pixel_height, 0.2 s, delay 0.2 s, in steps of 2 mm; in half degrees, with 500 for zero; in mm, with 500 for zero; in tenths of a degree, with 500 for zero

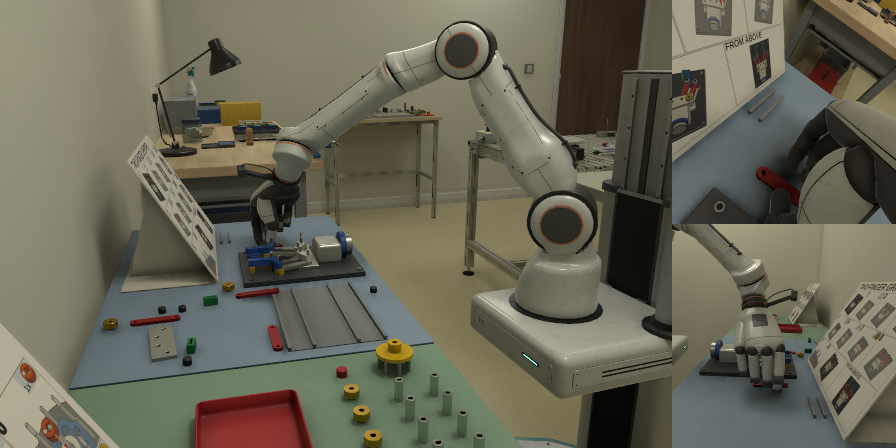R -188 445 1350, -10 99 -8, -38 4 93, 10, tips 24 44 155, 25 89 156, 9 62 105, -14 57 94, -30 55 84. Base. Camera 1264, -1 28 96, 100 2 0

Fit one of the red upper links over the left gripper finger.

R262248409500500500493t500505500i501496500m500500500r500500500l500500499 B500500500
